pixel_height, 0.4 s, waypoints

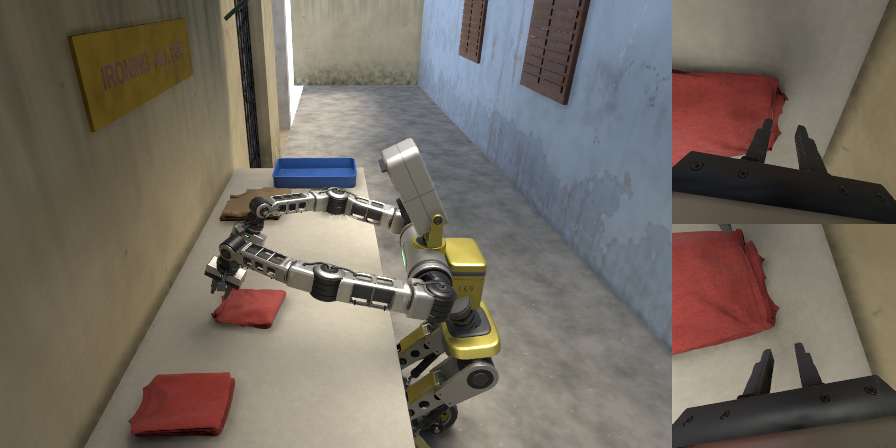R -341 820 1340, -41 89 -19, -91 -38 18, 30. L -363 824 1167, -34 90 26, -90 -39 18, 32. Base. Camera 923, 0 45 89, 100 1 0

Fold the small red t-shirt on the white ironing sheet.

R239259106500500499500 L221290101500500500500 B500500500
